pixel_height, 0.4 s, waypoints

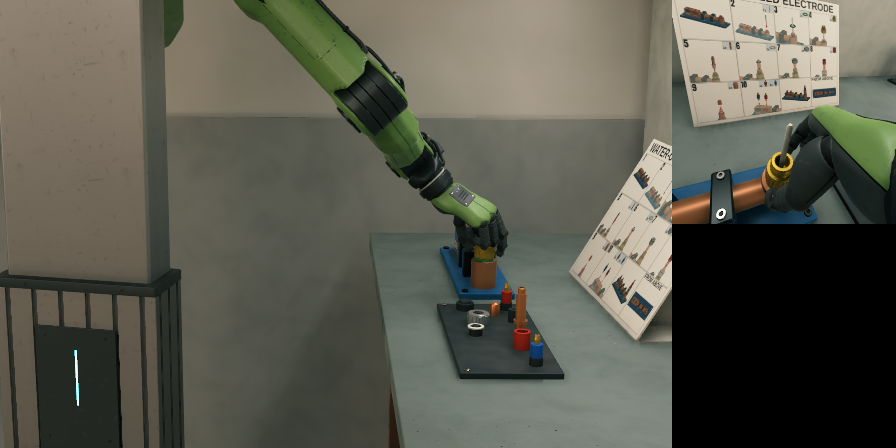R 271 475 1968, 25 91 33, 81 0 -59, 30, tips 15 16 125, 15 78 125, 6 43 74, -10 40 66. Base. Camera 560, 0 22 98, 100 -1 0

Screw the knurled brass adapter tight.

R484247085501476500493t500507499i500494499m500500500r500500500 B500500500
